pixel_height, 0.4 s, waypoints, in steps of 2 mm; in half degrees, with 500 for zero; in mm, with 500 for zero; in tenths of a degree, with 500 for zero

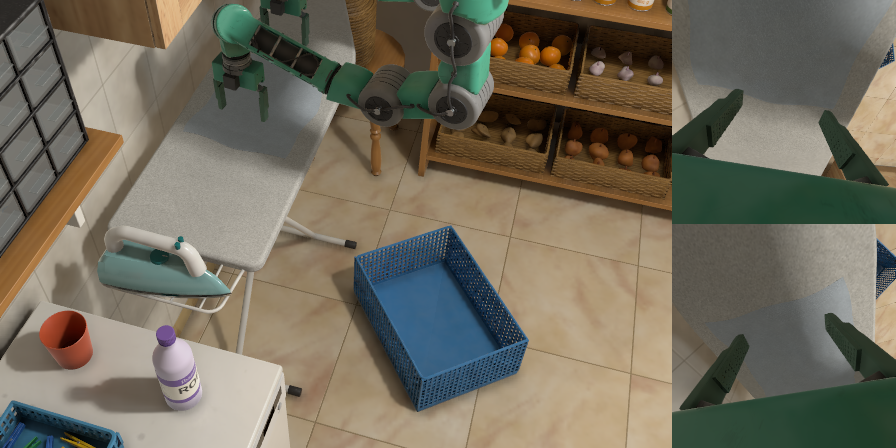R -136 1238 1733, 0 100 0, 92 0 -40, 104. L -226 1238 1439, 0 100 0, 92 -1 -40, 104. Base. Camera 2218, 0 76 65, 100 0 0

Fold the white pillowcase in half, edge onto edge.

R273062447500514500500 L237126447500514500500 B500500500
